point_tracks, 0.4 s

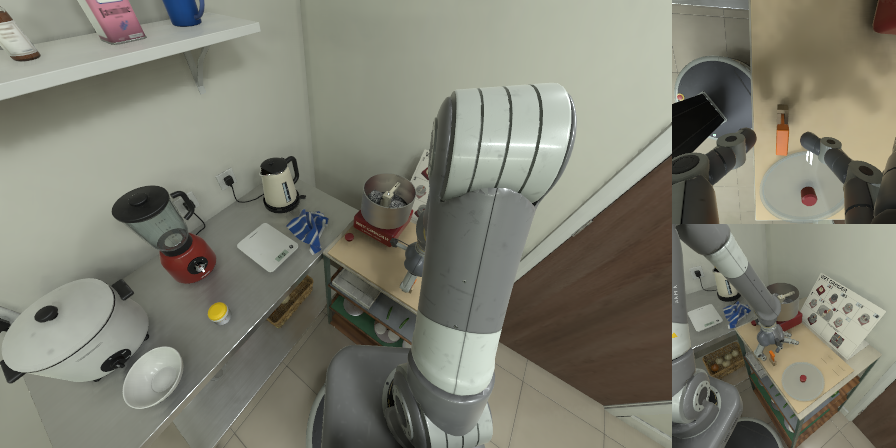R 258 181 822, 3 62 78, 60 -64 48, 51, tips 0 -45 176, 30 125 157, 0 29 178, -30 124 157. Base. Camera 1745, 0 -64 -76
0: (419.9, 258.4, 0.727)
1: (406.3, 284.2, 0.804)
2: (415.6, 268.7, 0.839)
3: (0.000, -0.045, 0.176)
4: (0.030, 0.125, 0.157)
5: (0.000, 0.029, 0.178)
6: (-0.030, 0.124, 0.157)
base: (0.000, 0.000, 0.000)

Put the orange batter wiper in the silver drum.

0: (419.9, 258.4, 0.727)
1: (407.4, 282.3, 0.808)
2: (414.5, 270.5, 0.835)
3: (0.000, -0.036, 0.175)
5: (0.000, 0.021, 0.177)
